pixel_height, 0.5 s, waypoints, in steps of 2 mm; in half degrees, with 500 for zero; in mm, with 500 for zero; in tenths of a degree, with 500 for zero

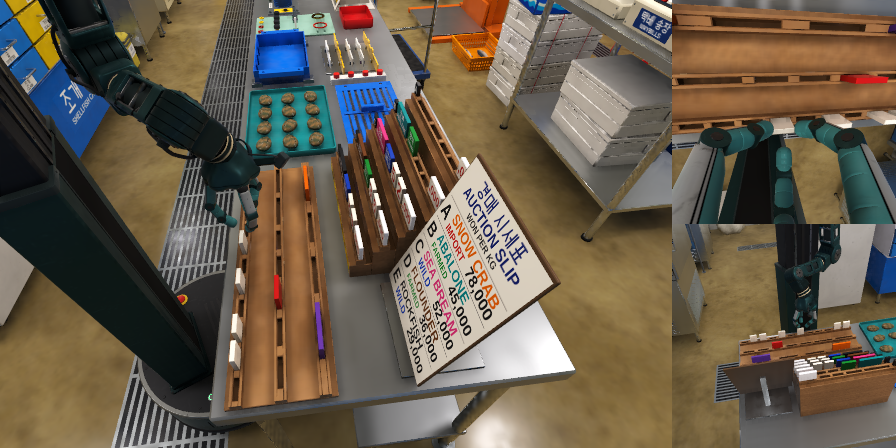R -192 509 467, 3 99 -15, -40 -13 -91, 28, tips 0 -22 152, 20 11 152, -19 11 152. Base. Camera 1411, -2 75 66, 100 3 0

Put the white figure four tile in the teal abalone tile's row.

R240225444500500501501i501500500m500499500 B500500500
